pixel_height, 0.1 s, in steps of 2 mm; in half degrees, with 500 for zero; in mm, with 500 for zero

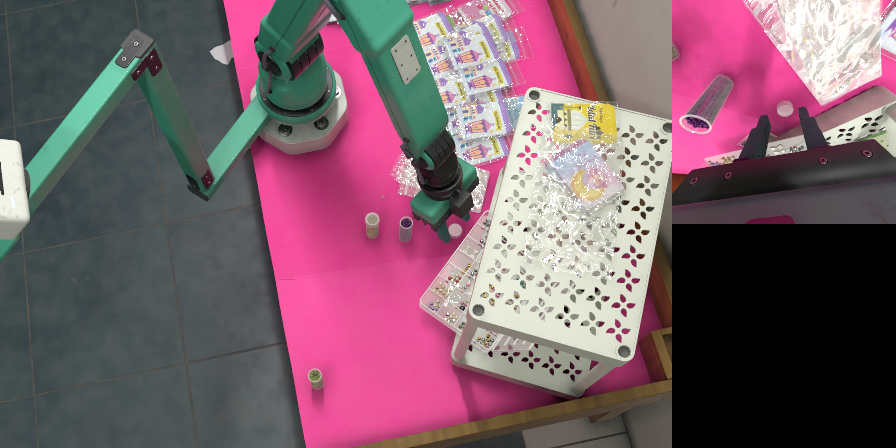R 138 1333 502, 22 96 -19, 67 0 74, 40. Camera 1786, -4 93 35, 100 4 0

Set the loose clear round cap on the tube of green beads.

R454225224500500500503
